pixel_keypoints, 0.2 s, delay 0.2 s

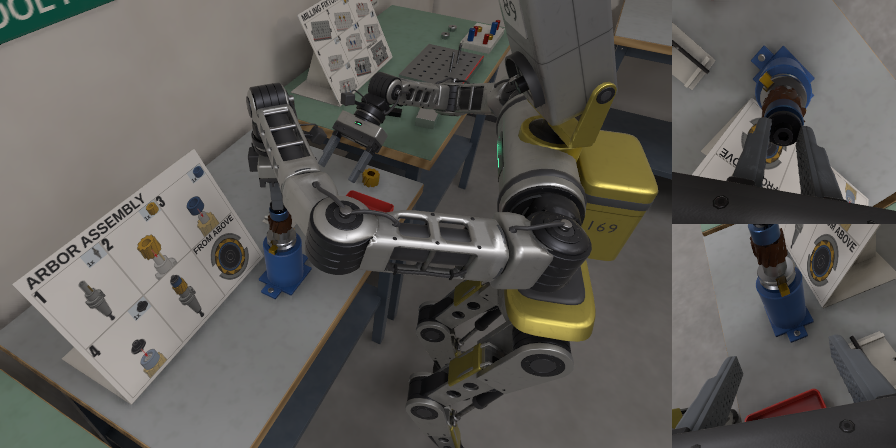R 5 -124 1044, -50 86 2, -76 -46 46, 78. L -115 -51 917, -1 72 70, 4 70 -72, 24. Base. Camera 1642, 1 -72 -70

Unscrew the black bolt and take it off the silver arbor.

R528348500 L436385500433468505450452496
